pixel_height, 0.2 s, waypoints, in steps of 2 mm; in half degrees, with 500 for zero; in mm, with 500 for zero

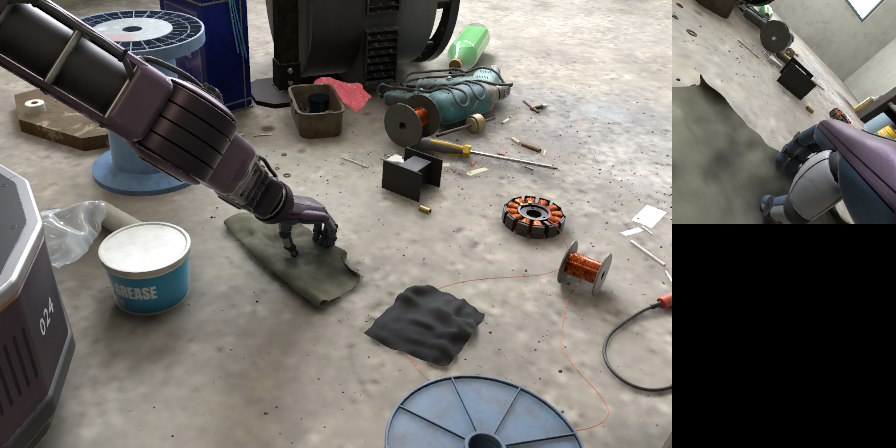R -36 619 903, 11 99 9, 77 -14 62, 34, tips 13 16 104, 18 63 105, 3 63 105, -11 63 102, -23 64 92. Camera 636, 1 54 84, 100 -2 0

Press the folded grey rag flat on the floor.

R299240013500500500502t500498500l500500500
